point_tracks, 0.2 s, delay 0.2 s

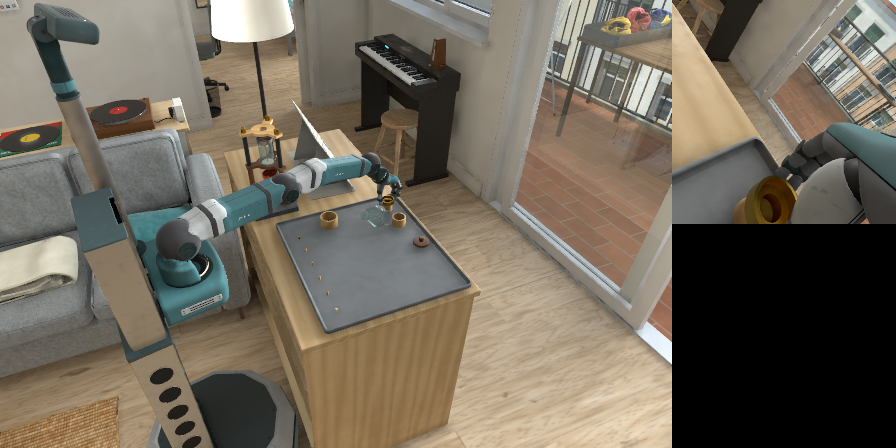R 199 -98 1800, 3 79 61, 76 -42 49, 51, tips 15 10 125, 21 77 126, 4 76 125. Base. Camera 1094, -4 -79 -62
0: (388.0, 170.6, 1.726)
1: (380.3, 201.0, 1.782)
2: (393.3, 193.8, 1.817)
3: (0.015, 0.010, 0.125)
4: (0.021, 0.077, 0.126)
5: (0.004, 0.076, 0.125)
base: (0.000, 0.000, 0.000)

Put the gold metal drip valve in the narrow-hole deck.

0: (388.1, 170.7, 1.726)
1: (382.3, 200.0, 1.788)
2: (391.4, 194.9, 1.812)
3: (0.016, 0.031, 0.122)
4: (0.021, 0.059, 0.122)
5: (0.004, 0.066, 0.123)
